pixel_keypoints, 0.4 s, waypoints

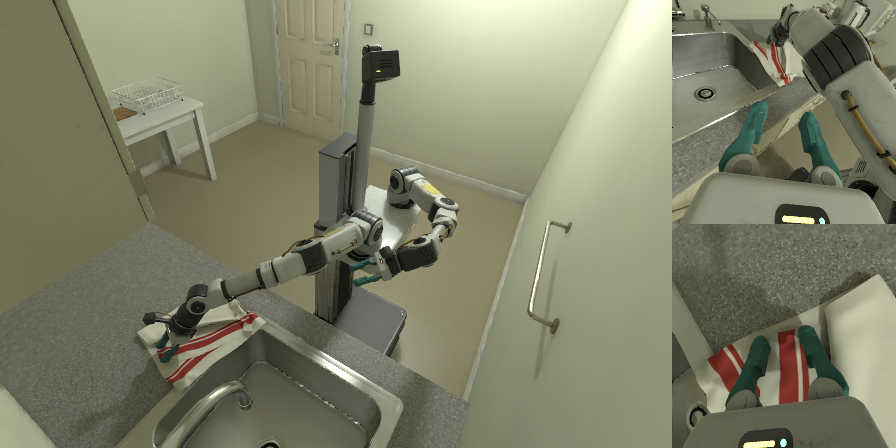R -479 353 946, -59 79 19, -55 -56 62, 33. L 58 141 949, -94 33 10, -15 -68 72, 36. Camera 1837, 3 -76 -65

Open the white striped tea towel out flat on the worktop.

R351642505 L560554500
